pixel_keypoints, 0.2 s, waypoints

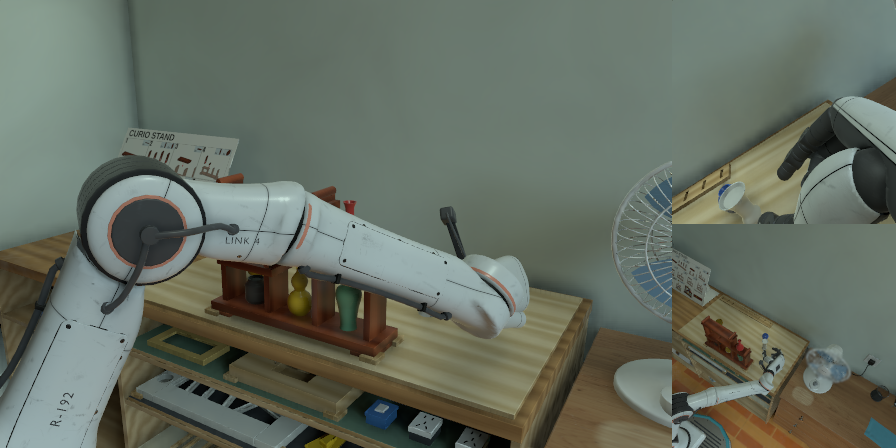R 204 104 1018, -35 20 92, 92 -11 38, 24, tips 21 35 177, 22 98 178, 9 62 106, -14 57 94, -30 55 85. Base. Camera 475, 0 -96 -28

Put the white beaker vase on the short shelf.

R651585519599598517623591519t500500500i500500500m500500500r500500500l500499499 B500500500
